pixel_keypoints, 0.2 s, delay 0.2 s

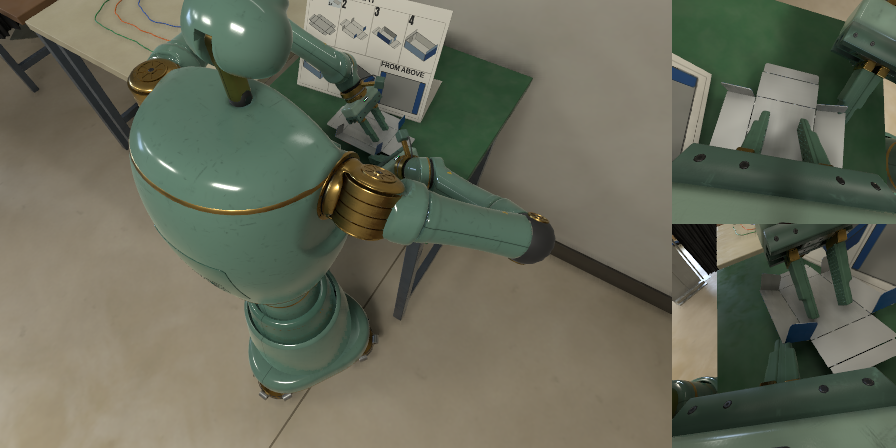R 104 -177 1142, -54 -29 79, 75 -59 29, 0. L 122 -258 1176, 54 68 49, -57 73 -38, 40. Base. Camera 942, -6 -50 -86

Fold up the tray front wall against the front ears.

R567404493534397492542388494 L520314507535378506549355509 B500500500
